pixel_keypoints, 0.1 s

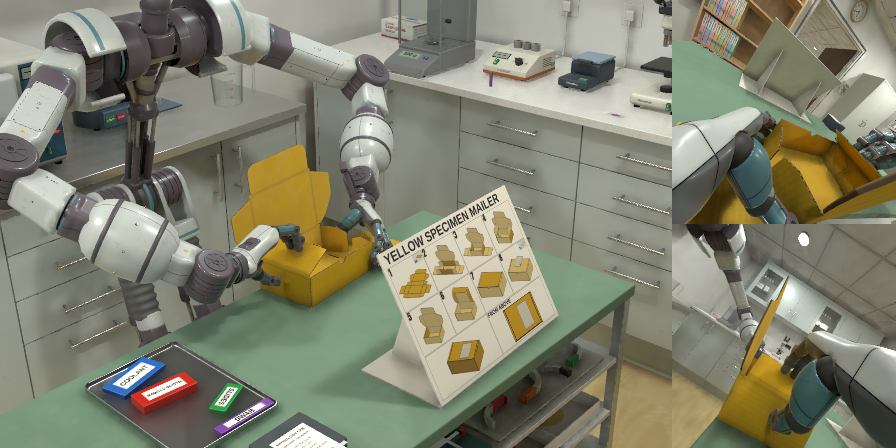R -116 84 2039, 46 40 79, 42 -88 20, 65, tips 22 16 153, 30 101 155, 6 102 154. L 20 62 2214, -58 66 -48, -77 -25 59, 119, tips 20 30 142, 30 -146 142, 6 -146 143. Base. Camera 1905, -2 -91 -42

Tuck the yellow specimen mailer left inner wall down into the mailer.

R422524505439587503459534506t500499500i500500500m500500500 L536489500t501500500i500501500m500499500 B500500500
